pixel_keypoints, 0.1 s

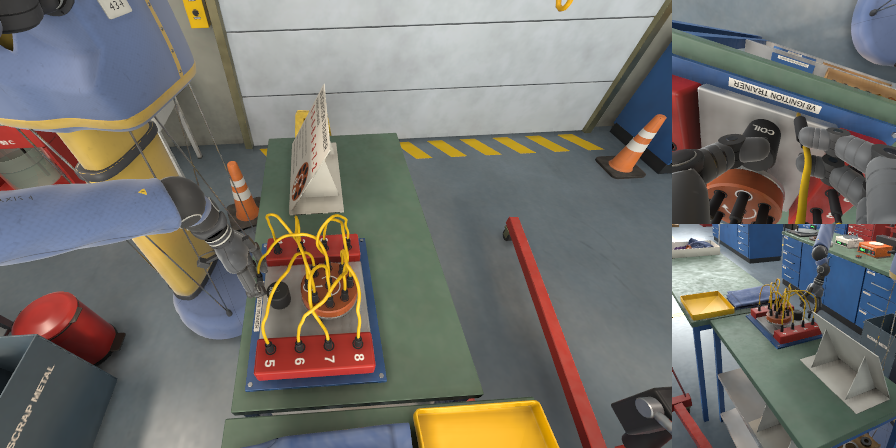R -197 147 830, 32 64 70, -28 -65 71, 27, tips 0 -26 158, 15 24 160, -15 24 160. Base. Camera 808, -1 -66 -75

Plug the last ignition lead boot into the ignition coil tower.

R400541500426592496424569504t500493501i500509502m500510502 B500500500
